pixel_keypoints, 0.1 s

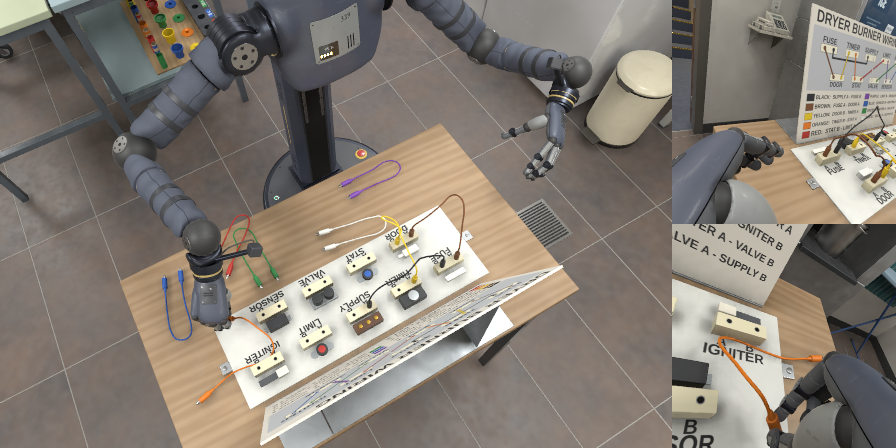R -238 208 1123, 4 46 89, 2 89 -46, 0, tips 14 35 124, 16 57 126, 6 44 68, -10 41 60, -22 40 54. L 422 -164 1183, -74 52 43, -27 -81 53, 96, tips 15 12 123, 21 -106 124, 4 -106 125, -13 -107 122, -28 -104 102. Camera 1131, -4 -46 -89

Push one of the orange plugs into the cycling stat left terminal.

R395616513398636510397645513t500505499i501495499m500500500r500500500l500500500 L727346500
